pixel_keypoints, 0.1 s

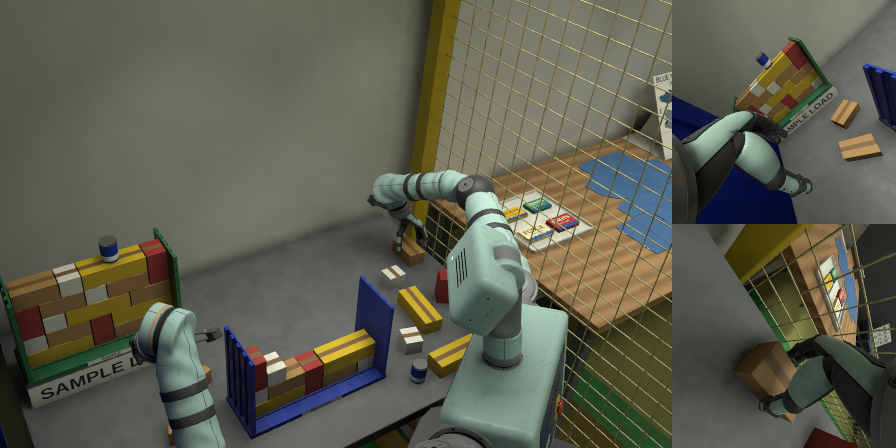R 205 68 1936, -8 97 24, 87 -5 49, 48, tips 12 7 105, 17 68 106, 3 68 105. L -312 251 1195, -5 81 59, 65 48 -59, 63, tips 13 -2 105, 18 -77 105, 3 -77 105. Base. Camera 1188, 5 -82 -58

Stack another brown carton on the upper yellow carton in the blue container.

R576473501564536503578534499t502519498i500492499m500497499 L312640501332738499307693502i500500500m500500500 B500500500
